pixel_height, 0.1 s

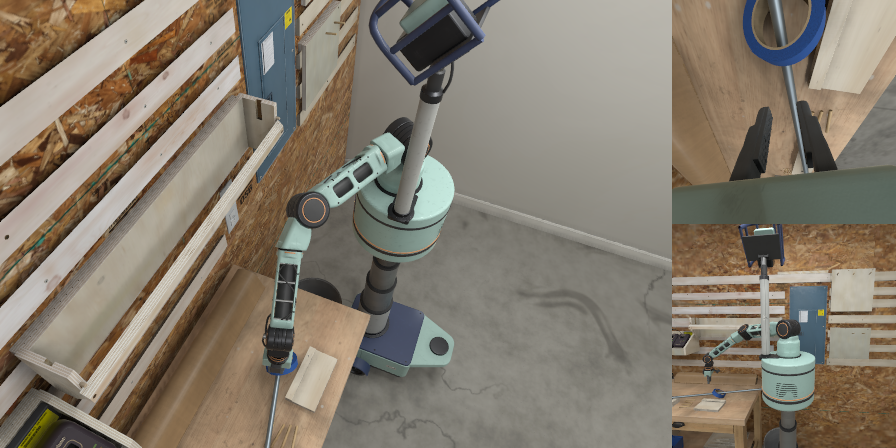R -113 1498 548, -9 99 -7, 99 9 -8, 26. Camera 1642, 4 79 61, 100 -5 0

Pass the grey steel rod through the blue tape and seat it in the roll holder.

R275371138
